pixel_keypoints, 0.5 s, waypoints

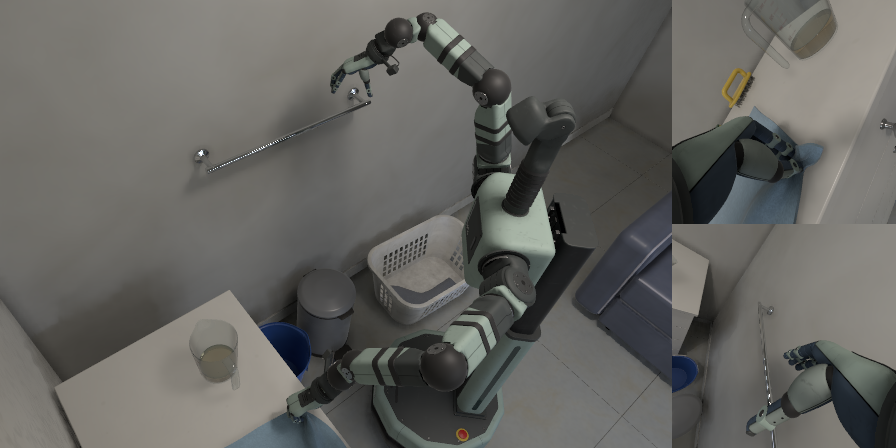R 43 -359 1396, -8 66 75, -99 -13 2, 81, tips 13 -10 103, 18 89 104, 3 89 105, -11 90 102. L -95 479 1325, -8 65 75, 94 -20 27, 4, tips 13 -27 106, 18 -43 106, 3 -43 106, -11 -39 103. Camera 2191, 8 -66 -75

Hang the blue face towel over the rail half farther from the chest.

R519241500 L464738479466766479460769481t504463482i497520490m501510494r500500500
